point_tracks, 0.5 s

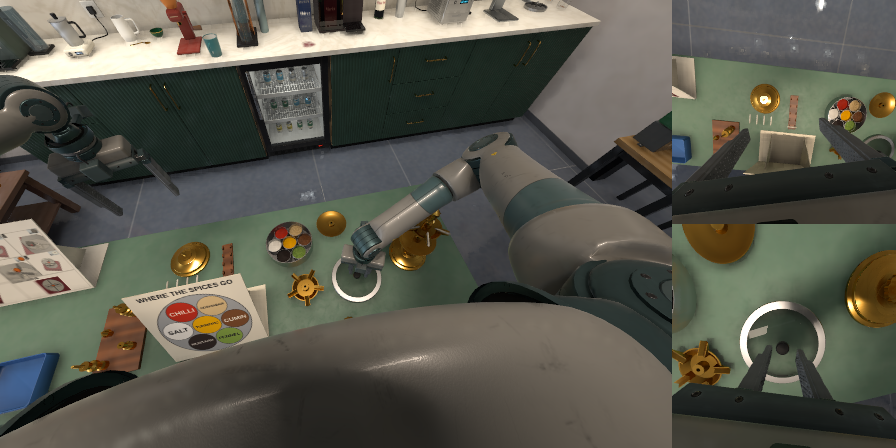R 82 174 814, 0 50 87, 98 19 -11, 44. L -495 -63 585, 0 50 87, 89 -40 23, 128. Base. Head -12 60. Camera 864, 0 -50 -87
0: (361.1, 258.9, 0.710)
1: (349.0, 268.9, 0.818)
2: (366.4, 272.6, 0.811)
10: (104.6, 165.8, 0.481)
11: (175.3, 188.5, 0.602)
12: (114.0, 209.8, 0.568)
base: (0.000, 0.000, 0.000)
head: (-0.211, 1.045)

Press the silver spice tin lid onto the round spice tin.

0: (360.8, 259.8, 0.720)
1: (348.9, 269.5, 0.828)
2: (366.0, 273.1, 0.821)
10: (104.7, 165.9, 0.482)
11: (175.3, 188.6, 0.603)
12: (114.2, 209.8, 0.569)
